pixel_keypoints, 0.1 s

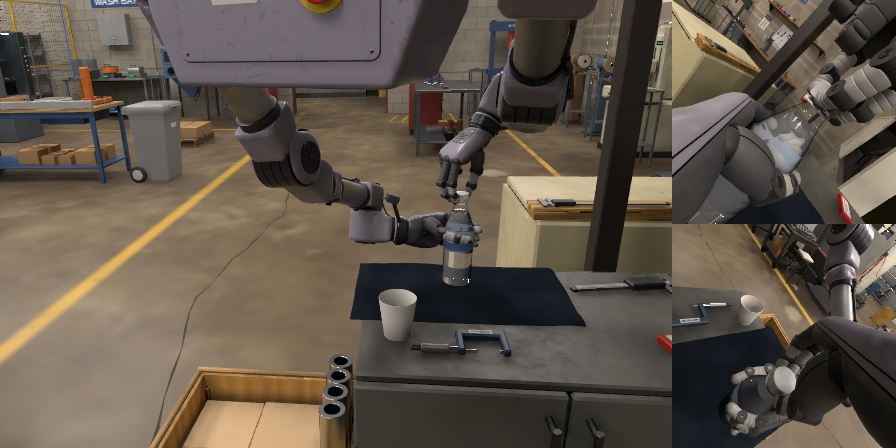R 264 -60 1079, 3 94 34, -89 18 -43, 26, tips 8 29 123, 23 71 125, 5 70 125, -12 43 56, -28 41 51. L 285 25 1087, 79 32 -53, -61 29 -74, 26, tips 15 -25 122, 22 -69 124, 5 -64 124, -13 -72 121, -37 -90 109. Base. Camera 515, -3 -94 -34

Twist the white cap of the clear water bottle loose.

R628370500631452500618457499t507503501i500498500m500499500r500498510l501497508 L583491500630521506636514495t501472492i499517496m500506498r500505499l499501500 B500500500
